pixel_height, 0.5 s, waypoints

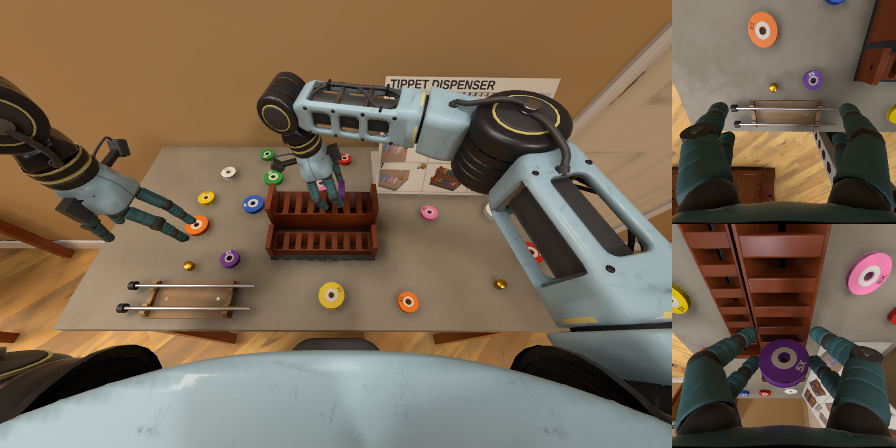R -8 408 342, 32 95 0, 0 0 100, 54, tips 19 -35 131, 19 35 131, -19 36 131, -19 -35 131. L -339 348 208, 0 100 0, 100 0 0, 112, tips 19 66 131, 19 -66 131, -19 -66 131, -19 66 131. Base. Head 0 58. Camera 538, 0 85 53, 100 0 0

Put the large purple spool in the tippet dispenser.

R331195118500500501501t500500500i500501500m500496500r500504500 L147226191 B500500500
